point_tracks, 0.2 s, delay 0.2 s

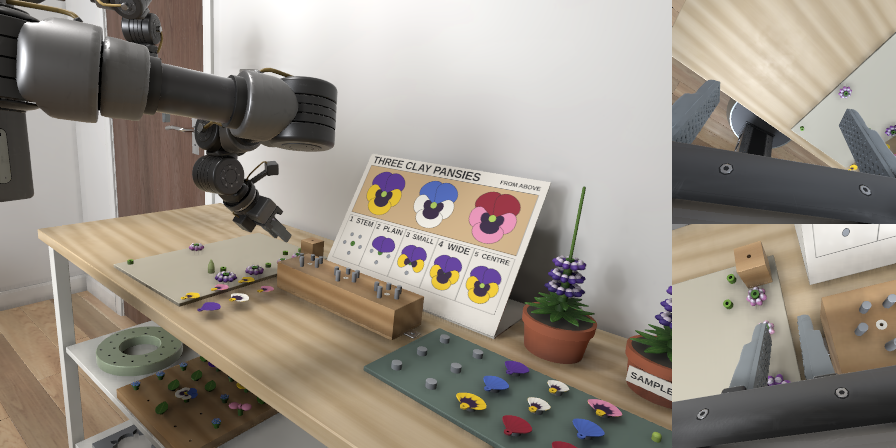R -122 21 1046, 47 54 69, 71 23 -66, 26. L -485 -276 1228, -6 96 26, 96 13 -23, 110. Base. Camera 399, 6 -96 -26
0: (245.7, 200.9, 0.963)
1: (272.2, 230.2, 1.062)
2: (285.7, 235.3, 1.031)
10: (142.4, 65.3, 1.197)
11: (166.9, 116.6, 1.213)
12: (122.3, 112.9, 1.243)
base: (0.000, 0.000, 0.000)

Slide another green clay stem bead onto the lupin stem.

0: (233.0, 218.3, 1.007)
1: (259.5, 245.2, 1.105)
2: (272.1, 250.4, 1.075)
10: (142.4, 65.3, 1.196)
11: (166.9, 116.6, 1.213)
12: (122.3, 112.9, 1.243)
